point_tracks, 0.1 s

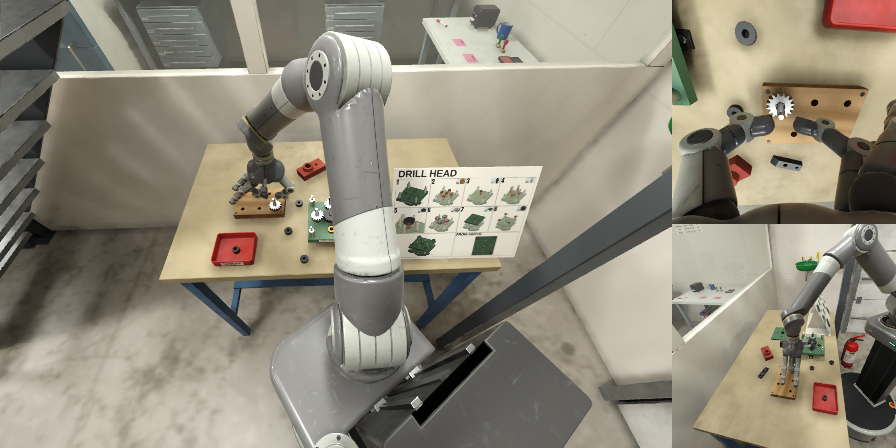R -222 -93 935, -6 57 82, -100 0 -7, 21, tips 0 -24 158, 30 124 157, 0 21 160, -30 125 157. Base. Head -36 55. Camera 795, 0 -57 -82
0: (265.7, 171.0, 0.837)
1: (277.0, 196.3, 0.937)
2: (264.9, 196.2, 0.934)
3: (0.000, -0.024, 0.158)
4: (0.030, 0.124, 0.157)
5: (0.000, 0.021, 0.160)
6: (-0.030, 0.125, 0.157)
base: (0.000, 0.000, 0.000)
head: (-0.629, 0.960)

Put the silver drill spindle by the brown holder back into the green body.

0: (266.6, 174.3, 0.848)
1: (277.7, 198.9, 0.948)
2: (265.7, 198.8, 0.945)
3: (0.000, -0.024, 0.157)
5: (0.000, 0.022, 0.161)
